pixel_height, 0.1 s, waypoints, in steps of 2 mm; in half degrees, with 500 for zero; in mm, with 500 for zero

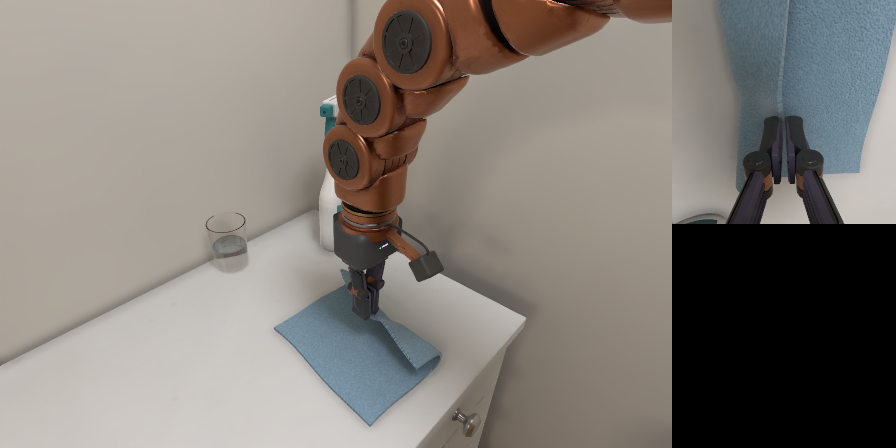R 37 405 438, 0 100 0, -75 1 -66, 2. Camera 1326, 0 54 84, 100 1 0

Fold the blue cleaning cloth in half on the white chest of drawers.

R334323460499500500503
